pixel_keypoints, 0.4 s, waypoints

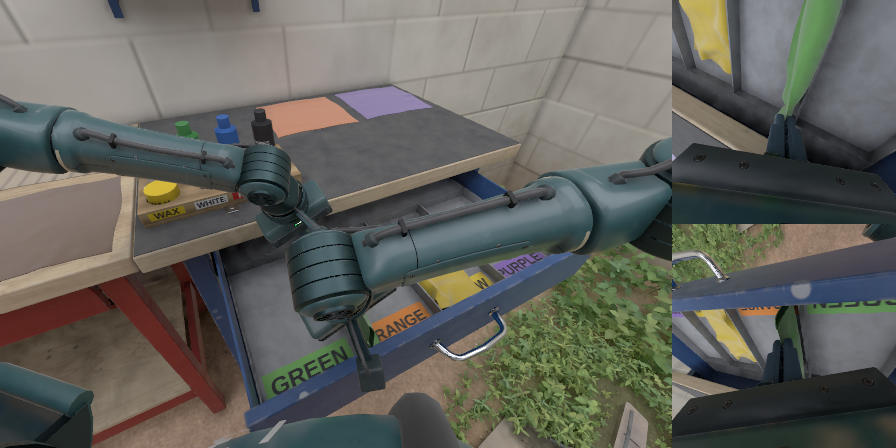R 32 126 428, 20 40 90, -83 55 -7, 2. L -48 22 547, 20 40 89, -83 56 -6, 2. Base. Head 14 41. Camera 1175, 0 -75 -66

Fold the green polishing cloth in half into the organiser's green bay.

R477634507501646506485660502 L432499509449543505456536506 B500500500
